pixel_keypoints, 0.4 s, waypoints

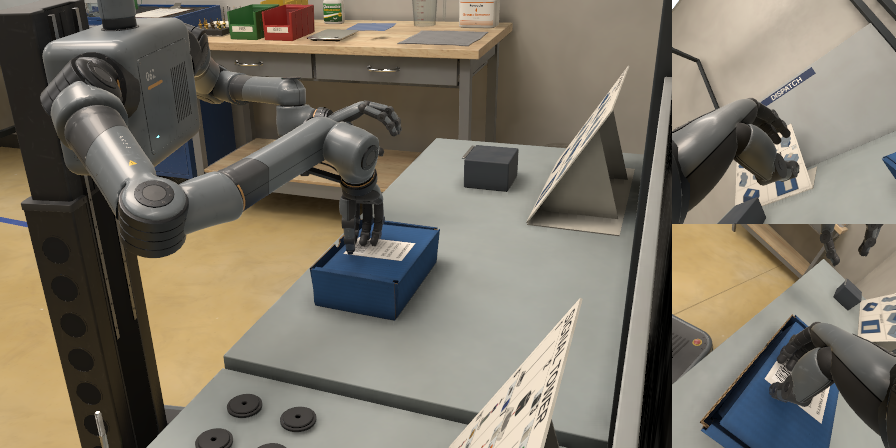R 34 32 1363, -5 95 30, 30 -27 91, 30, tips 17 23 124, 26 70 125, 6 69 124, -15 71 121. L 104 -178 1553, 77 62 -10, -53 73 44, 38, tips 17 -20 123, 26 -74 125, 6 -74 124, -15 -74 121. Base. Camera 1477, -5 -91 -41

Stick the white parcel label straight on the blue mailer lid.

R523428498515528495523515499t500500500i500500500m500507503r500500501 L505322500540391501556356499t500500500i500500500r500500500 B500500500
